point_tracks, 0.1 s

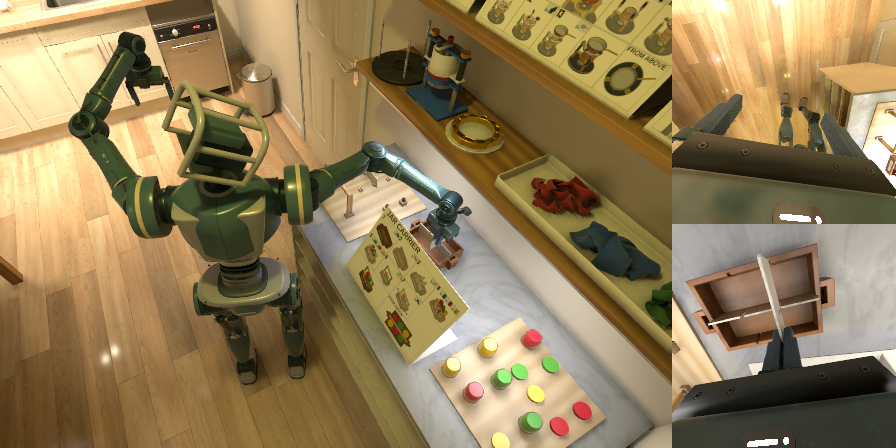R 367 60 1452, -1 62 79, 55 66 -51, 2. L -641 -436 1418, -1 62 79, 99 -9 9, 110. Base. Camera 1274, 1 -62 -79
0: (443.6, 218.9, 1.357)
1: (434.1, 237.4, 1.457)
2: (438.3, 241.6, 1.446)
10: (141.5, 68.7, 1.323)
11: (172.8, 98.7, 1.424)
12: (135.0, 101.0, 1.412)
base: (0.000, 0.000, 0.000)

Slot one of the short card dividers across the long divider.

0: (443.1, 219.9, 1.361)
1: (433.8, 238.5, 1.461)
2: (437.6, 242.3, 1.450)
